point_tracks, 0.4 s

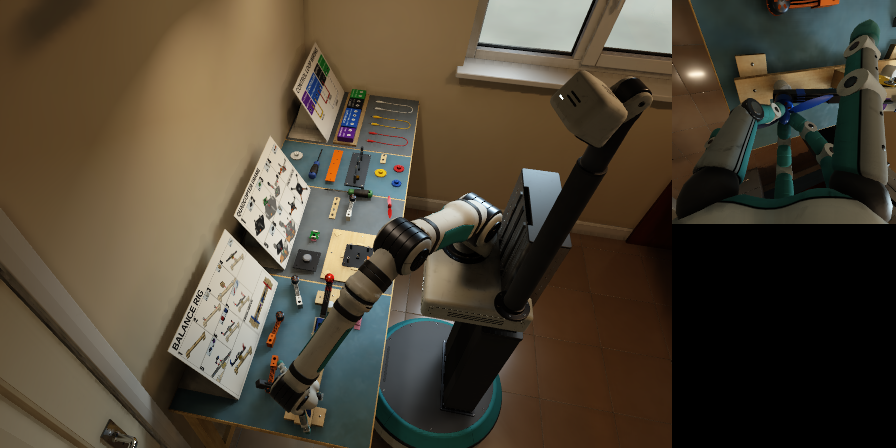R -85 460 1254, 7 36 93, 91 -40 9, 9, tips 0 -12 146, 99 -32 141, 8 11 146, -8 11 146, -89 -29 145. Base. Camera 1378, 1 -65 -76
0: (297.4, 391.3, 1.142)
1: (298.7, 394.4, 1.253)
2: (308.6, 389.7, 1.255)
3: (0.000, -0.012, 0.146)
4: (0.099, -0.032, 0.141)
5: (0.008, 0.011, 0.146)
6: (-0.008, 0.011, 0.146)
7: (-0.089, -0.029, 0.145)
base: (0.000, 0.000, 0.000)

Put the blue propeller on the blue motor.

0: (297.5, 391.4, 1.145)
1: (300.3, 393.8, 1.256)
2: (307.0, 390.6, 1.258)
3: (0.000, 0.002, 0.138)
4: (0.101, -0.033, 0.140)
5: (0.001, 0.000, 0.139)
6: (0.000, 0.000, 0.139)
